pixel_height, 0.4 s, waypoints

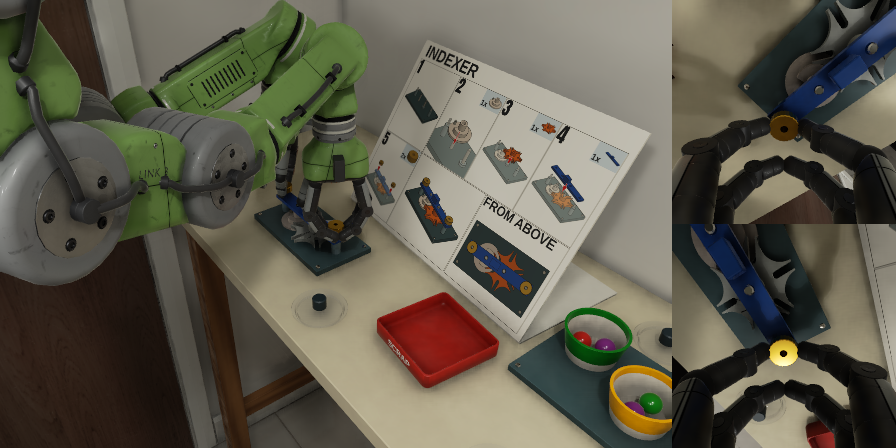R -6 504 723, 1 100 -8, 99 0 12, 20, tips 18 -18 146, 18 18 146, -18 7 142, -18 -7 142. L -112 504 864, -14 99 2, -15 0 -99, 20, tips 18 18 147, 18 -18 147, -18 -6 142, -18 7 143. Base. Camera 569, -1 56 83, 100 1 0

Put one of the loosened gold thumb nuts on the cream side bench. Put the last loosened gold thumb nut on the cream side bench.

R357233076500508500485t500510496i500487496m500499500r500501500 L257167078500508500485t500491497i499515495m500501500r500499500 B500500500
